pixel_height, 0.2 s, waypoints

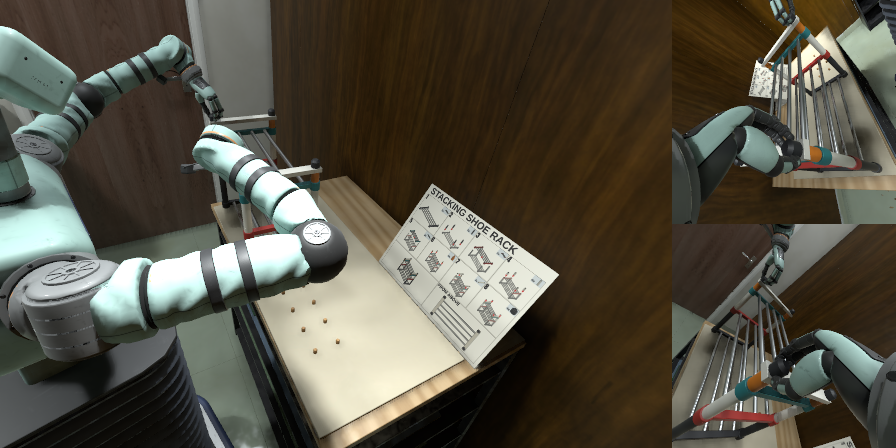R -194 431 747, 7 95 32, 1 -32 95, 17, tips 11 29 102, 20 59 106, 5 57 106. L -362 425 1105, 12 98 13, -85 4 52, 19, tips 11 -23 104, 20 -54 105, 5 -54 105. Base. Camera 783, 4 60 80, 100 -7 0

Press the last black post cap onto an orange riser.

R242173356501500500523t502482501i500510499m500511499 L212114361501500499521t501513500i500487500m500487500 B500501500
